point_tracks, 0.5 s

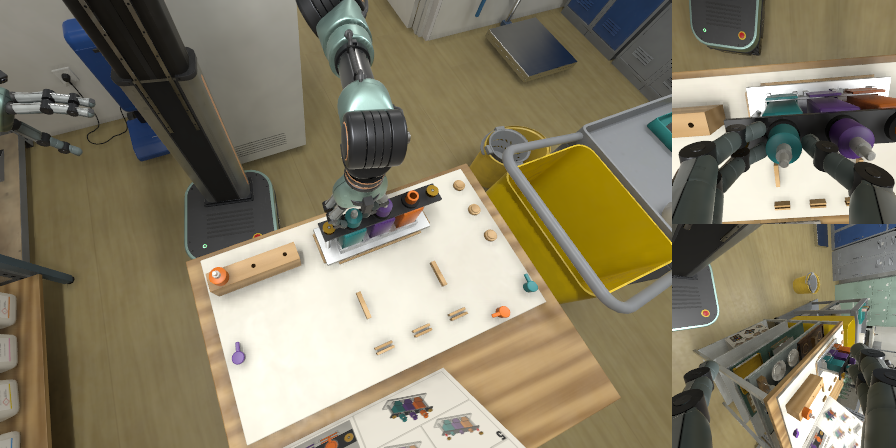R -500 -182 586, 70 11 70, 68 -38 -63, 126, tips 0 -75 146, 12 74 147, -12 74 147. L 34 -17 592, -5 37 93, 96 -22 14, 33, tips 0 26 145, 12 -26 147, -12 -22 146. Base. Camera 692, 5 -38 -92
0: (-16.8, 105.8, 0.502)
1: (72.2, 149.1, 0.632)
2: (83.2, 105.7, 0.540)
3: (0.000, -0.075, 0.146)
4: (0.012, 0.074, 0.147)
5: (-0.012, 0.074, 0.147)
10: (360.1, 184.1, 0.481)
11: (365.2, 211.3, 0.596)
12: (339.3, 217.2, 0.589)
13: (0.000, 0.026, 0.145)
14: (0.012, -0.026, 0.147)
15: (-0.012, -0.022, 0.146)
base: (0.000, 0.000, 0.000)

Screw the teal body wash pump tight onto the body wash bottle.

0: (-16.7, 105.7, 0.502)
1: (72.3, 149.1, 0.632)
2: (83.3, 105.7, 0.540)
10: (360.4, 183.4, 0.482)
11: (354.8, 202.2, 0.603)
12: (349.2, 226.1, 0.583)
